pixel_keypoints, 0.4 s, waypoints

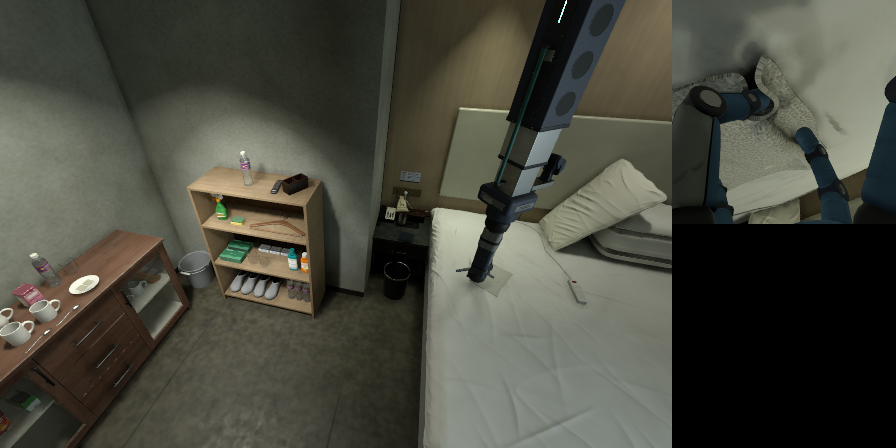R 939 343 2058, 11 50 86, 23 -85 47, 40, tips 0 -28 146, 113 0 130, 0 28 147, -113 0 131. Base. Camera 1529, 0 -80 -60

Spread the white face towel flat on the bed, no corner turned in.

R642564500636578502636570498t500505500i502500499m500494500r497500498 B500500500
